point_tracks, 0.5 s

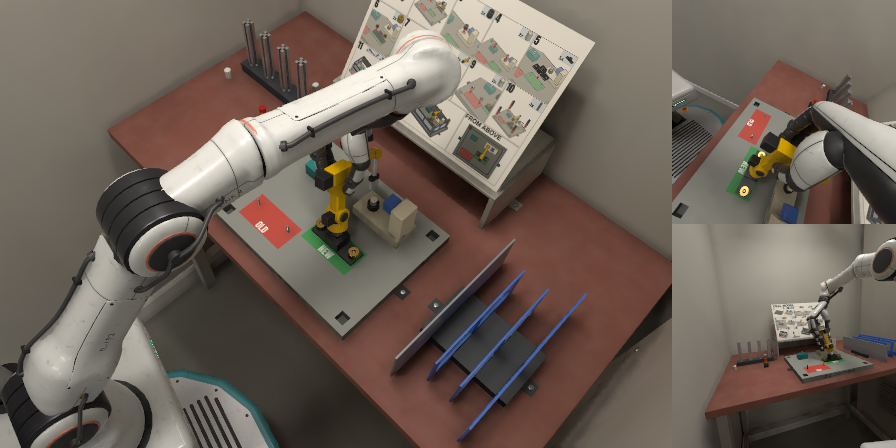R 8 -78 983, -3 75 66, -68 -50 54, 17, tips 22 46 176, 34 84 178, 9 85 178, -15 61 79, -31 60 72. Base. Camera 956, 0 -53 -85
0: (341.7, 121.0, 0.904)
1: (346.4, 184.2, 0.973)
2: (332.2, 174.8, 0.993)
3: (0.022, 0.046, 0.176)
4: (0.034, 0.084, 0.178)
5: (0.009, 0.085, 0.178)
6: (-0.015, 0.061, 0.079)
7: (-0.031, 0.060, 0.072)
base: (0.000, 0.000, 0.000)

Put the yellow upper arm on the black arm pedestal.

0: (341.1, 150.8, 0.859)
1: (343.5, 198.9, 0.956)
2: (333.8, 190.3, 0.965)
3: (0.024, 0.066, 0.170)
4: (0.032, 0.073, 0.174)
5: (0.008, 0.076, 0.174)
7: (-0.030, 0.059, 0.073)
